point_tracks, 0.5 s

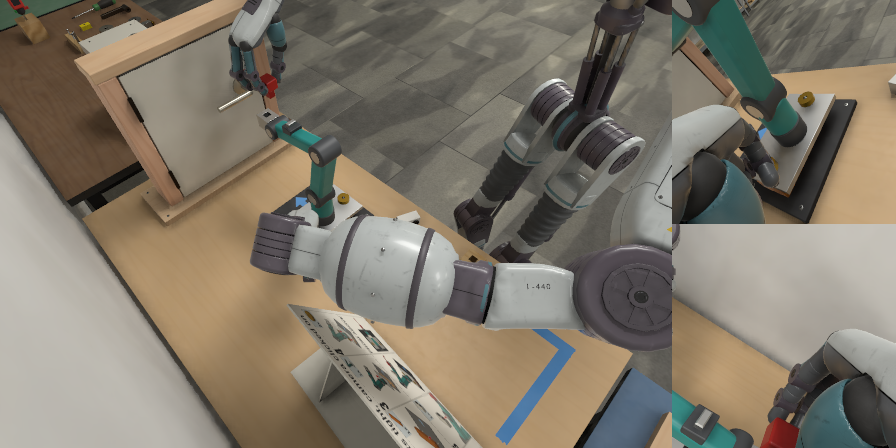R -143 -297 820, 6 61 79, -73 57 -38, 22, tips 22 36 153, 34 78 155, 9 79 154. L -55 70 849, 6 60 79, 5 79 -61, 29, tips 25 -24 133, 25 -92 135, 9 -55 93. Base. Camera 1577, -6 -60 -80
0: (252.5, 19.9, 0.725)
1: (273.7, 74.4, 0.828)
2: (257.4, 83.2, 0.812)
3: (0.022, 0.036, 0.153)
4: (0.034, 0.078, 0.155)
5: (0.009, 0.079, 0.154)
10: (302.0, 221.6, 0.753)
11: (309.2, 265.5, 0.834)
12: (308.9, 246.3, 0.864)
13: (0.025, -0.024, 0.133)
14: (0.025, -0.092, 0.135)
15: (0.009, -0.055, 0.093)
base: (0.000, 0.000, 0.000)

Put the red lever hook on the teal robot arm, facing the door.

0: (247.4, 36.9, 0.761)
1: (265.4, 88.6, 0.862)
2: (255.2, 94.1, 0.852)
3: (0.026, 0.060, 0.145)
4: (0.031, 0.063, 0.150)
5: (0.008, 0.070, 0.151)
10: (301.8, 221.7, 0.753)
11: (308.9, 265.6, 0.834)
12: (308.7, 246.5, 0.863)
13: (0.024, -0.024, 0.133)
14: (0.025, -0.093, 0.135)
15: (0.009, -0.054, 0.092)
